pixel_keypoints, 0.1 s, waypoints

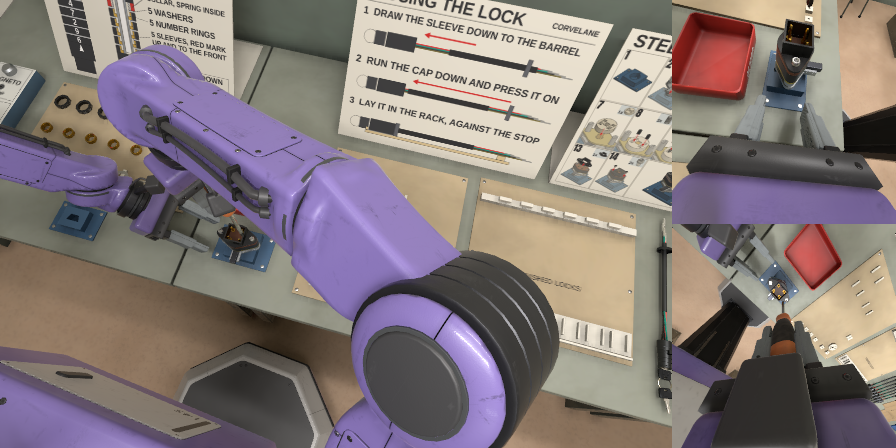R -164 -42 586, 2 37 93, 73 -64 24, 30. L -246 17 803, 74 42 52, -27 90 -35, 50. Base. Camera 787, 0 -36 -93

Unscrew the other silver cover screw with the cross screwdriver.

R357386499379458508393451491 L309469500 B501500500
